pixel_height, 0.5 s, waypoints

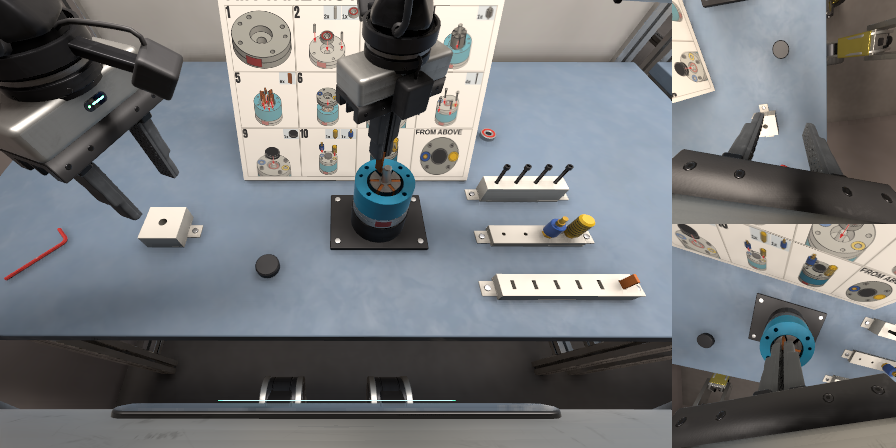R 60 278 300, 0 100 0, 87 0 49, 3. L -199 243 203, 0 100 0, -36 0 -93, 50. Base. Head 0 57. Camera 436, 0 84 54, 100 0 0

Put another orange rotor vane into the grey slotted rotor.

R381148153500500500497 L145185193 B500500500 E500500
